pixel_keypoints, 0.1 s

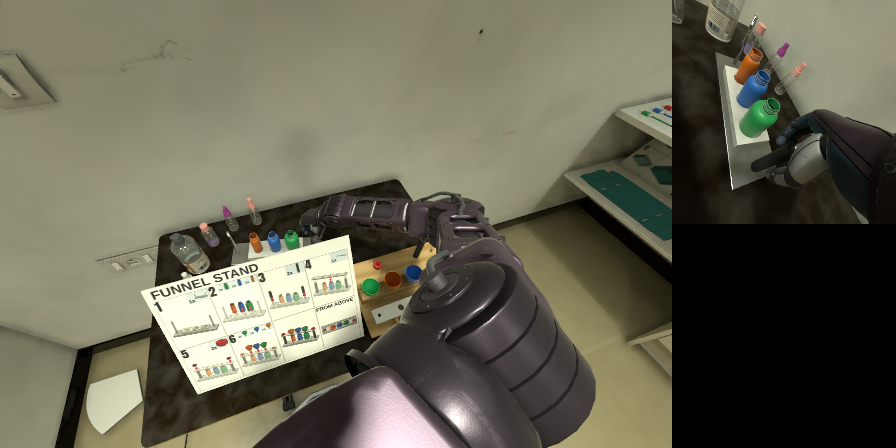R -71 31 810, 1 60 80, -75 -53 41, 31, tips 12 17 105, 20 61 105, 6 61 105, -9 34 52, -18 33 48. Base. Head -42 52. Camera 744, 0 -61 -79

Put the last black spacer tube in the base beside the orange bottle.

R472475498481519501471508496t500500500i500500500m500500500r500500502l500500501 B500500500 E500500
